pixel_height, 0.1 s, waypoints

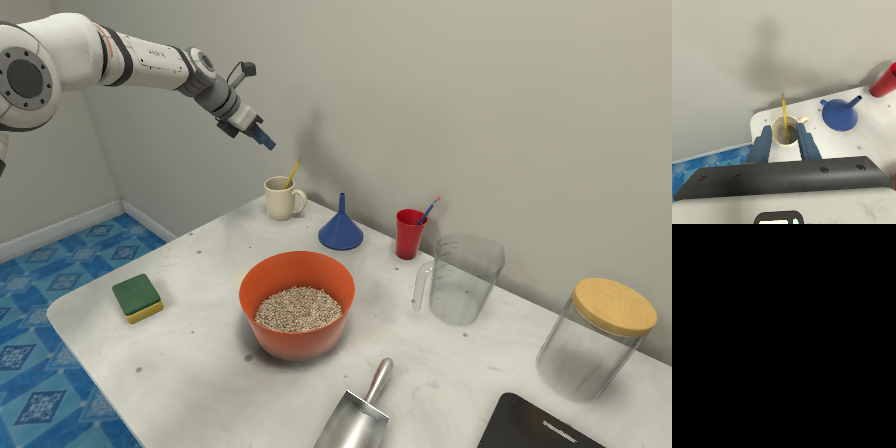R -161 336 821, 48 77 43, 66 1 -75, 34. Camera 556, 1 57 82, 100 -2 0

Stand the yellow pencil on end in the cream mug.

done
